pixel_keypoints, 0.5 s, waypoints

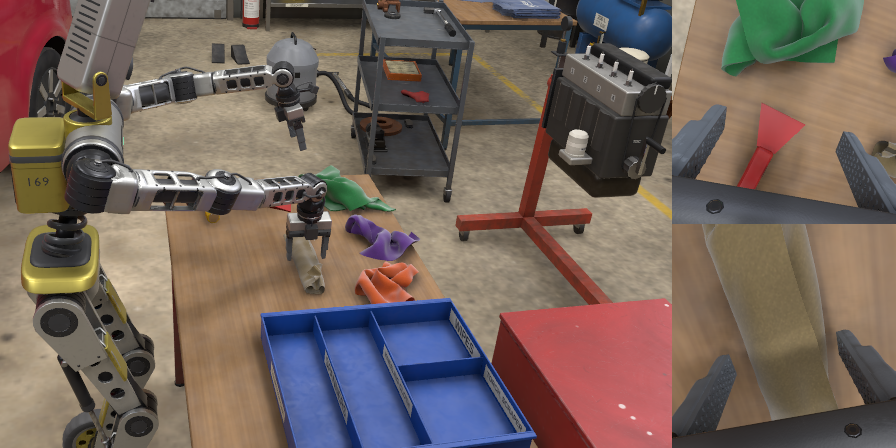R -80 81 2091, -9 83 55, 97 -5 23, 82. L -113 -250 2309, 17 82 55, 32 48 -82, 90. Base. Camera 1130, 7 -87 -49

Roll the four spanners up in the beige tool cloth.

R468488498 L453318500 B512500500
